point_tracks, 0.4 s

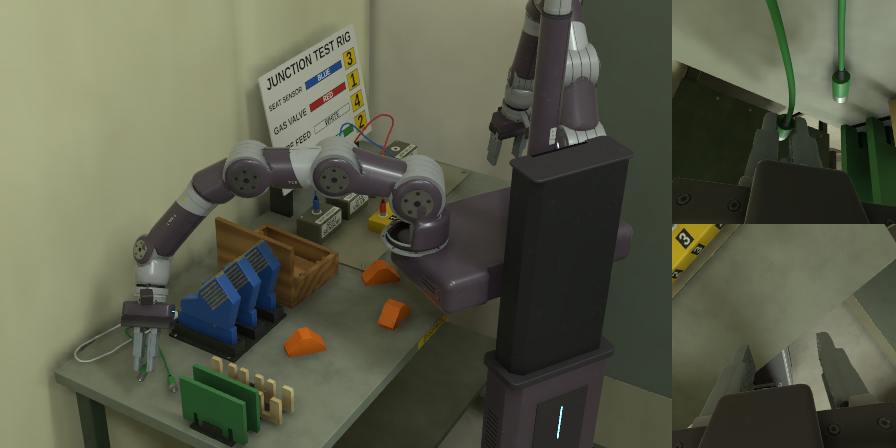R 400 -163 2533, -9 74 67, 89 -24 39, 60. L -374 275 2086, -6 99 -10, 99 5 -9, 15. Base. Camera 1381, 0 -85 -52
0: (514.0, 113.4, 2.453)
1: (489.6, 157.9, 2.517)
2: (517.6, 150.6, 2.549)
10: (148.4, 302.6, 2.098)
11: (152.2, 364.8, 2.084)
12: (134.8, 363.6, 2.087)
base: (0.000, 0.000, 0.000)

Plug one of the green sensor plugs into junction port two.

0: (513.8, 113.3, 2.453)
1: (489.4, 157.9, 2.517)
2: (517.4, 150.6, 2.548)
10: (147.1, 297.4, 2.091)
11: (147.6, 359.4, 2.078)
12: (137.5, 358.8, 2.080)
